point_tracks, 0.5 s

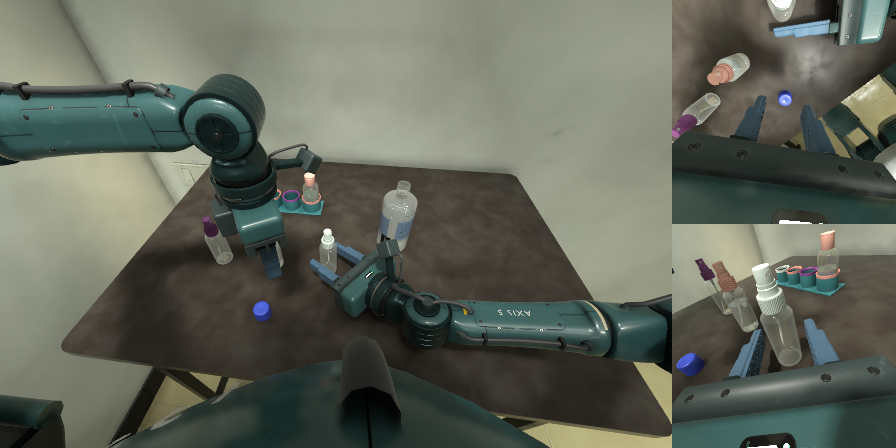R -16 64 508, -69 -35 64, 71 -49 50, 50. L -101 49 391, 0 71 71, 42 64 -64, 44. Base. Head 5 45. Camera 441, 0 -71 -71
0: (375.6, 287.7, 0.431)
1: (313.2, 266.8, 0.490)
2: (339.8, 246.6, 0.525)
10: (248.8, 192.2, 0.306)
11: (273.2, 272.3, 0.370)
12: (262.4, 241.1, 0.412)
base: (0.000, 0.000, 0.000)
head: (0.088, 0.786)

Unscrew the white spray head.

0: (372.5, 285.7, 0.436)
1: (311.2, 265.3, 0.496)
2: (337.6, 245.4, 0.531)
10: (272.6, 163.3, 0.307)
11: (271.4, 247.1, 0.373)
12: (299.4, 220.4, 0.411)
